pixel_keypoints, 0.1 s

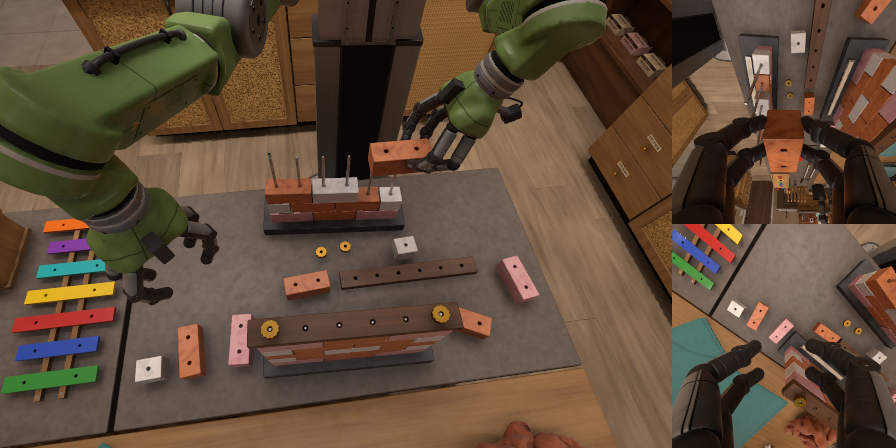R -214 56 478, -2 47 88, 67 -65 36, 48, tips 18 -32 147, 18 32 146, -18 33 147, -18 -32 147. L 137 -118 587, -46 46 76, 9 88 -47, 33, tips 19 24 146, 18 -25 145, -18 -25 146, -18 25 146. Base. Camera 782, 2 -48 -88

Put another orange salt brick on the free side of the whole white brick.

R299495500319588498363533501i500500500m500500500r500500500 L624299566575386562572362549t500474489i500538481m500538481r500463482
